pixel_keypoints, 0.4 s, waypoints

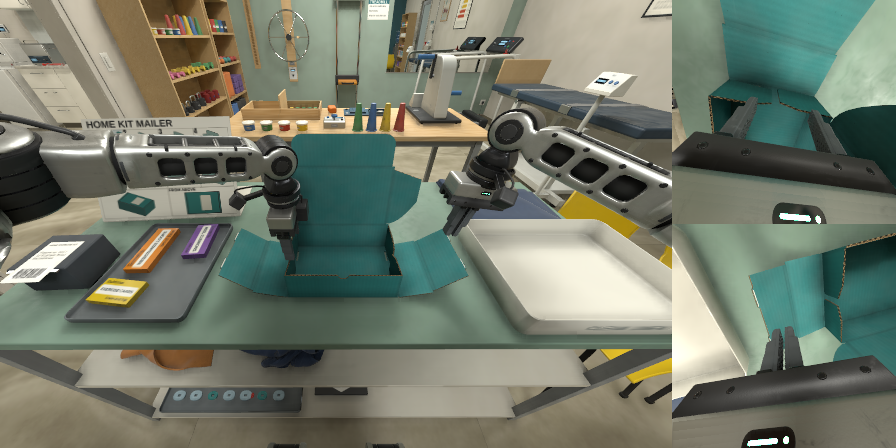R 249 11 482, -15 75 64, -99 -11 -10, 5. L -102 40 520, 0 73 69, 0 -69 73, 72. Base. Head 0 40. Camera 449, 0 -77 -64

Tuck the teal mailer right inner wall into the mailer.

R659472596630535579618532575 L448469516458508516453555505 B500500500 E500500
